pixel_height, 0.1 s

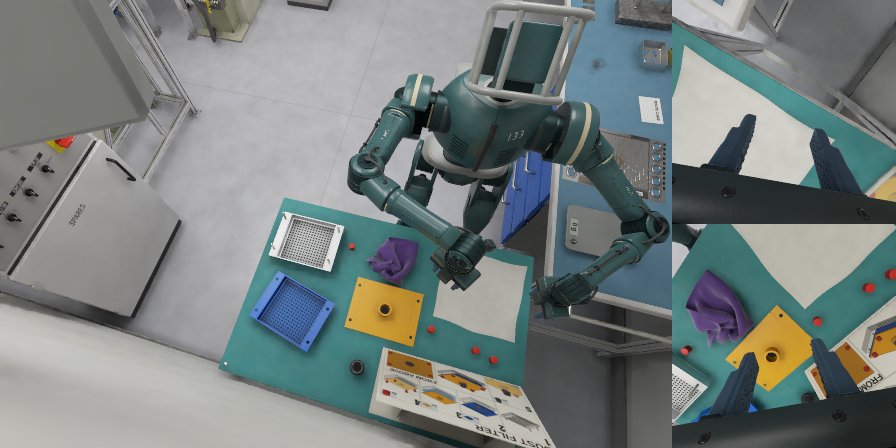R 241 971 268, -1 100 1, 65 1 -76, 54. L 542 1148 228, 0 100 1, 1 1 -100, 56. Base. Camera 1251, -5 91 40, 100 5 0

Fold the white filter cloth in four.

R443286219500533499485 L529315086499514500483 B500500500
